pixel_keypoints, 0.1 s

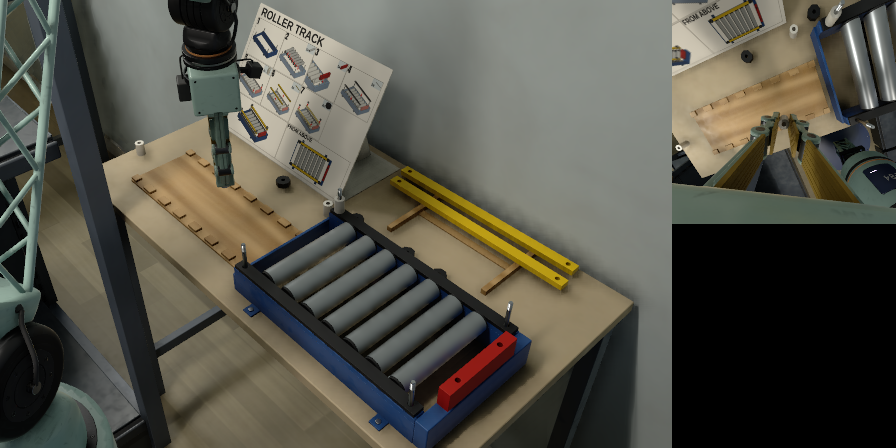R -212 -100 1404, -1 74 67, 22 65 -72, 19. Camera 990, 0 -76 -65

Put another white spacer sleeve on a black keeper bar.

R386355464391429463394444466
